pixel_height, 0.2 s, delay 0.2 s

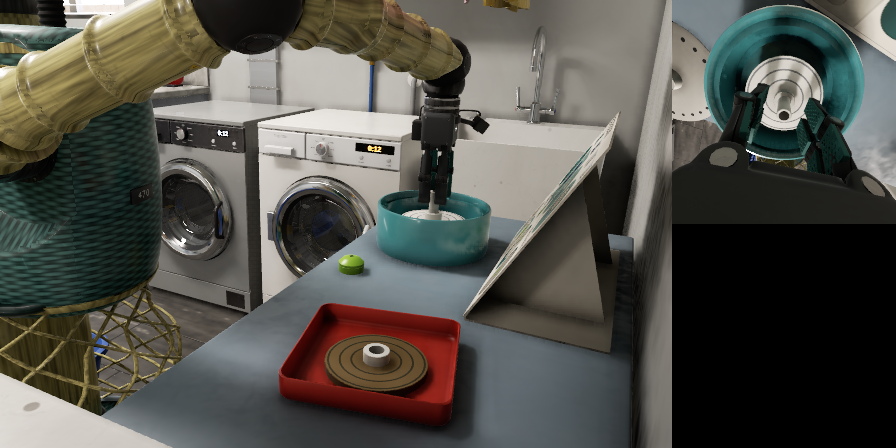R 191 266 1008, 0 100 0, -32 0 -95, 49. Camera 379, 1 32 95, 100 -2 0

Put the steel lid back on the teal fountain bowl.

R435162153500500500505
